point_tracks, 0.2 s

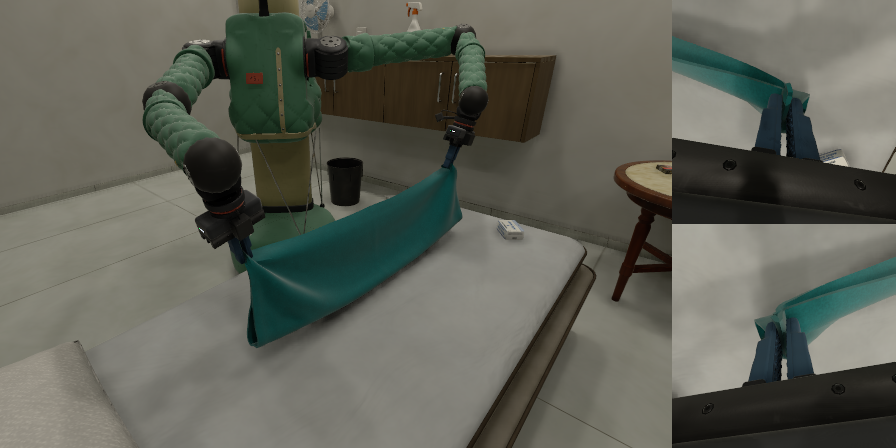R -182 60 733, 7 74 67, 70 -51 49, 7. L 375 -201 1240, -27 89 37, 68 -10 73, 7. Camera 614, -2 -90 -44
0: (226.7, 206.8, 0.652)
1: (236.9, 257.3, 0.726)
2: (248.1, 249.7, 0.740)
10: (461.2, 127.5, 1.196)
11: (449.0, 163.0, 1.250)
12: (445.3, 162.8, 1.230)

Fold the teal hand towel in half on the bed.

0: (225.1, 214.5, 0.666)
1: (235.8, 263.2, 0.740)
2: (246.3, 256.0, 0.753)
10: (457.5, 132.4, 1.210)
11: (445.6, 167.4, 1.262)
12: (442.2, 167.3, 1.244)
